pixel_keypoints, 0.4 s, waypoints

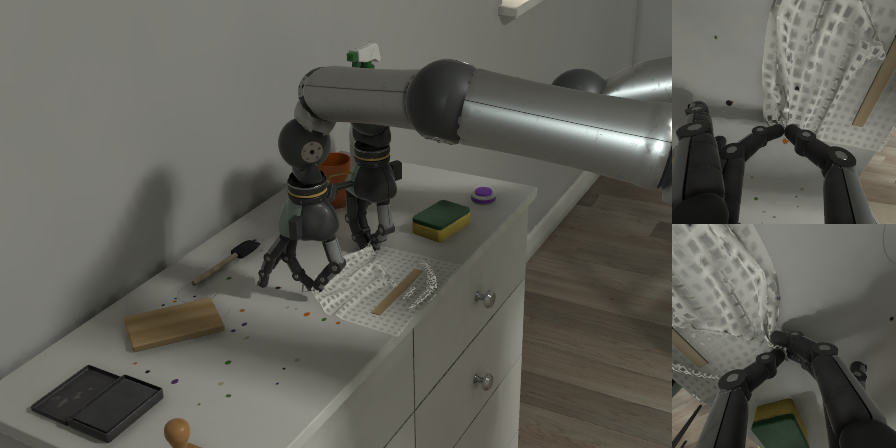R 64 26 1614, 3 89 45, -55 -37 75, 0, tips 0 -7 145, 23 -5 144, 0 10 148, -23 87 142. L -35 89 1462, 4 89 46, 91 16 -39, 0, tips 0 10 143, 23 -88 140, 0 -7 144, -23 -78 145. Camera 776, -5 -89 -45

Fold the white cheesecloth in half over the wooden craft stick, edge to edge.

R543421495535517500528509499t500508497i500500500m500489496r500501499 L475486496477585502466580501t500497499i500499500m500505498r500498499
